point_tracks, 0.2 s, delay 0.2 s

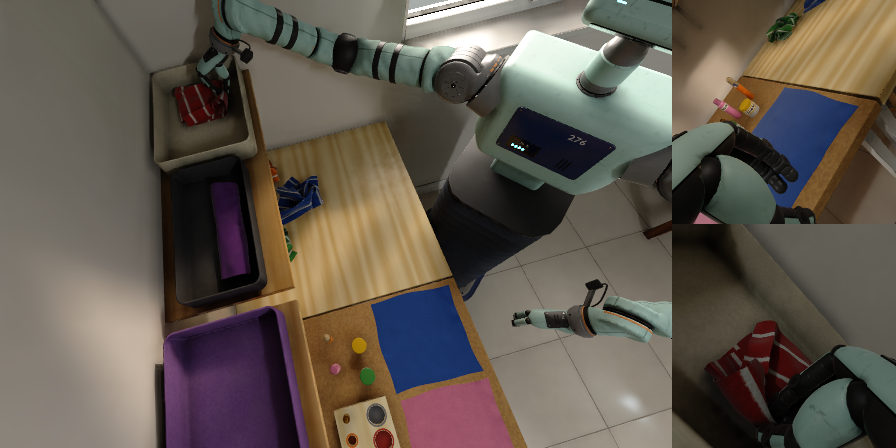R -298 -342 775, 2 41 91, -97 24 -9, 0, tips 13 27 104, 19 39 104, 3 40 106. L 474 240 749, 7 39 92, 100 -1 -7, 24, tips 12 -21 105, 18 -58 106, 3 -58 106. Base. Camera 955, -7 -40 -92
0: (199.5, 46.6, 0.665)
1: (223.5, 89.8, 0.776)
2: (215.8, 91.4, 0.774)
3: (0.013, 0.027, 0.104)
4: (0.019, 0.039, 0.104)
5: (0.003, 0.040, 0.106)
10: (553.8, 313.6, 0.639)
11: (534.0, 319.3, 0.747)
12: (515.7, 319.0, 0.751)
13: (0.012, -0.021, 0.105)
14: (0.018, -0.058, 0.106)
15: (0.003, -0.058, 0.106)
base: (0.000, 0.000, 0.000)

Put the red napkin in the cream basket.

0: (204.6, 46.9, 0.670)
1: (225.9, 90.2, 0.780)
2: (218.2, 91.9, 0.777)
3: (0.013, 0.038, 0.101)
4: (0.017, 0.034, 0.102)
5: (0.004, 0.036, 0.104)
10: (553.9, 313.4, 0.639)
11: (534.0, 319.2, 0.747)
12: (515.8, 318.9, 0.750)
14: (0.017, -0.057, 0.106)
15: (0.003, -0.057, 0.106)
